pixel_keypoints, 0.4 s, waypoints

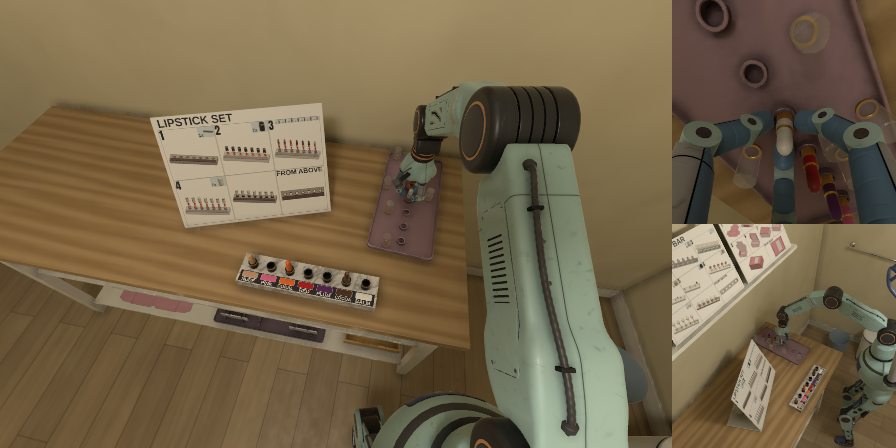R 218 -90 910, 0 56 83, -24 -80 54, 20, tips 0 -18 147, 16 9 147, -16 9 146. Base. Head -3 56. Camera 746, 0 -56 -83

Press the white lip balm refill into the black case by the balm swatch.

R582409500574457506571449494t500510500i492495500m506496501 B500500500 E497502
